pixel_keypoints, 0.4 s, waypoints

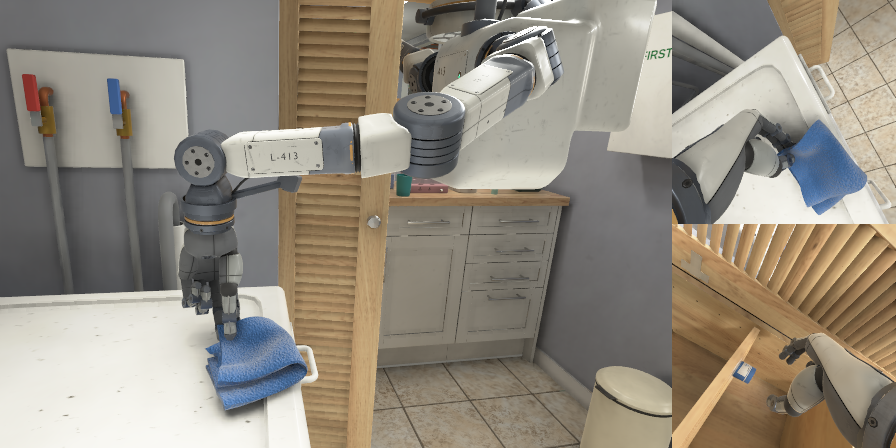R -147 -220 1108, -98 12 -13, 16 27 -95, 59, tips 15 10 124, 24 84 126, 6 83 125, -10 40 66, -22 39 59. L -139 136 536, 16 95 -25, 32 -29 -90, 3, tips 15 -37 125, 24 -55 126, 6 -54 126, -10 -40 66, -21 -39 60. Camera 1256, 4 -96 -26

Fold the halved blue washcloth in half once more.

R489371499444375503445379496t500499500i500500500m500500500r500500500l500500500 L383515493392647499391648491t500491500i500508499m500507500r500500500l500500499
